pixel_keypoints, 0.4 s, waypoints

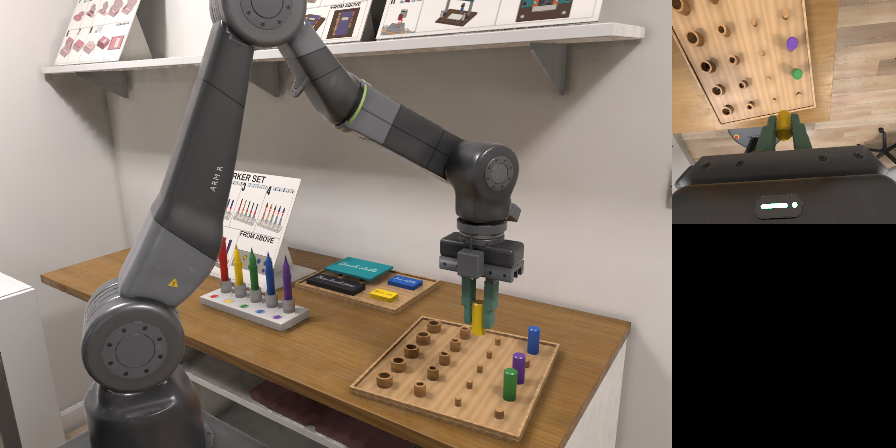R 215 139 827, 4 96 27, 78 13 -61, 20. Base. Camera 529, -4 -96 -27

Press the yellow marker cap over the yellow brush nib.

R563454609559557597570560613 B500500500
